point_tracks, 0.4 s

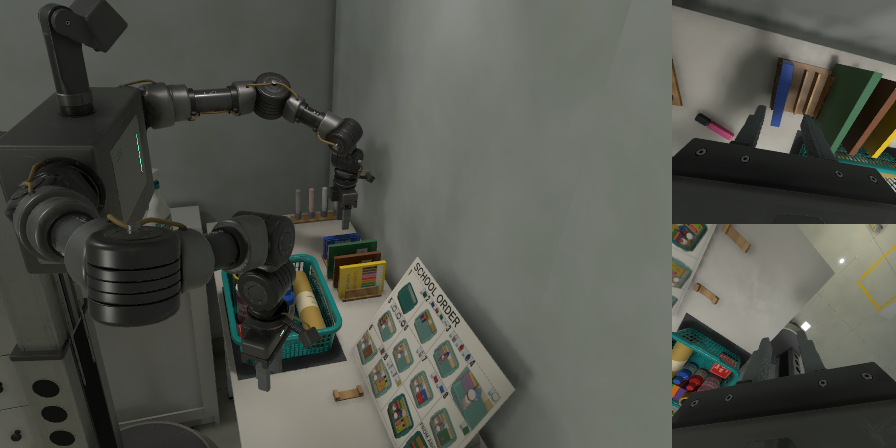R -117 267 951, -4 86 51, -33 47 -82, 36. L 20 -10 1650, -6 86 50, 27 50 -82, 50. Base. Camera 1820, 4 -86 -51
0: (267.5, 321.9, 0.890)
1: (275.7, 362.8, 0.974)
2: (262.0, 385.0, 0.928)
10: (344.3, 184.7, 1.590)
11: (344.7, 225.5, 1.621)
12: (338.4, 214.3, 1.679)
base: (0.000, 0.000, 0.000)

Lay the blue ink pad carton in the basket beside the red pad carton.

0: (267.9, 322.2, 0.890)
1: (276.0, 363.1, 0.974)
2: (262.3, 385.3, 0.928)
10: (344.3, 190.3, 1.608)
11: (345.9, 230.4, 1.640)
12: (339.0, 219.2, 1.697)
